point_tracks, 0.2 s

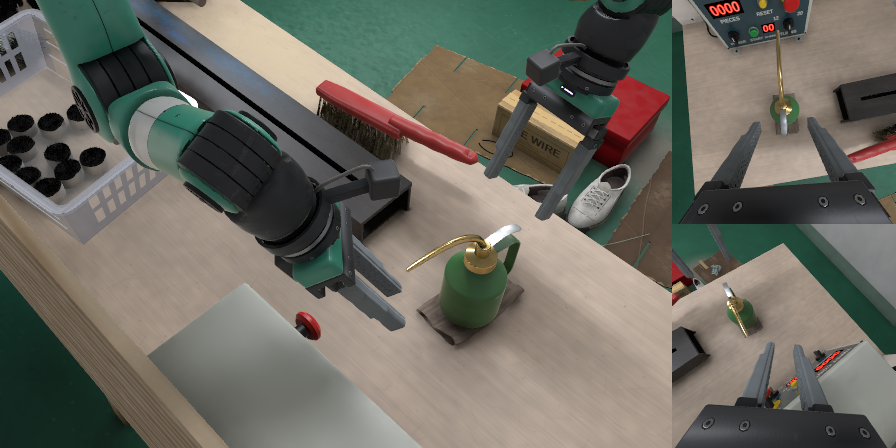R 52 75 736, 54 50 68, 4 79 -62, 28. L 207 -41 860, -34 77 54, -62 -61 49, 68. Base. Camera 852, -1 -62 -79
0: (320.4, 240.7, 0.655)
1: (387.0, 280.6, 0.751)
2: (391.2, 322.5, 0.722)
10: (572.6, 94.9, 0.796)
11: (490.9, 164.5, 0.882)
12: (548.6, 210.5, 0.838)
base: (0.000, 0.000, 0.000)

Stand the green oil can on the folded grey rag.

0: (320.4, 240.6, 0.655)
1: (386.9, 280.7, 0.751)
2: (391.2, 322.5, 0.722)
10: (584.9, 75.3, 0.783)
11: (500.2, 147.2, 0.869)
12: (558.9, 193.4, 0.826)
